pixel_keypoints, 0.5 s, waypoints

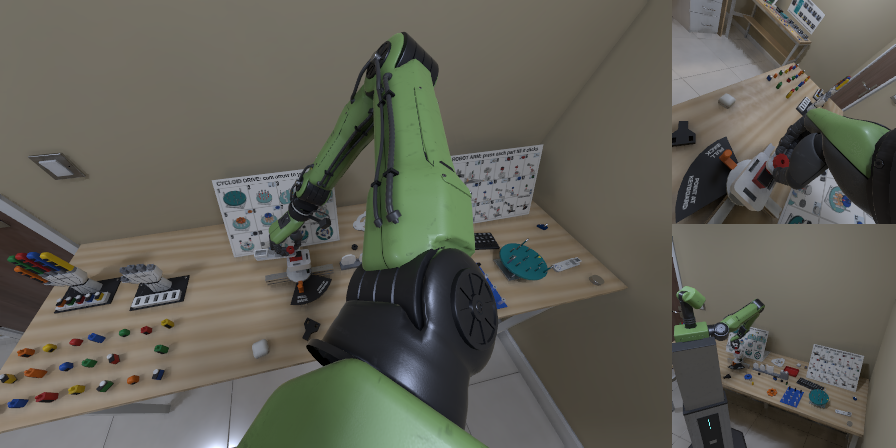R -138 75 675, 4 58 81, -93 32 -19, 17, tips 14 30 124, 24 62 125, 6 62 125, -10 40 61. Base. Head -58 50. Camera 757, 0 -64 -77

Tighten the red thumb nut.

R447492522457534495451535506t502513496i499493498m500494498r500500497 B500500500
